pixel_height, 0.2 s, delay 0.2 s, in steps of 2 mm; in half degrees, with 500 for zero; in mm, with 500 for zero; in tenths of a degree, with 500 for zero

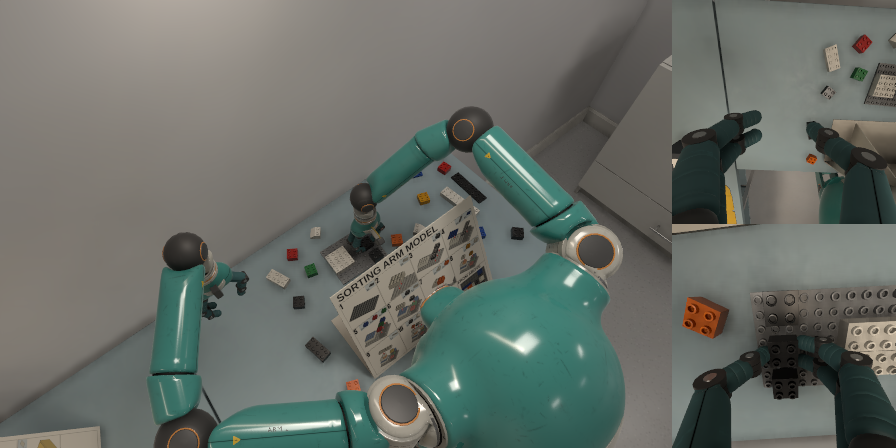R -11 1105 588, 0 100 0, -83 0 -55, 25, tips 0 -22 145, 12 21 146, -12 20 146. L -323 869 333, 0 100 0, 81 0 59, 49, tips 0 34 145, 12 -32 146, -12 -32 146. Base. Camera 1932, -8 86 51, 100 9 0

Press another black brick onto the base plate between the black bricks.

R366241414500500500501t500498500i500502500m500502500 L226298532500500500501t500500500i500500500m500500500 B500500500
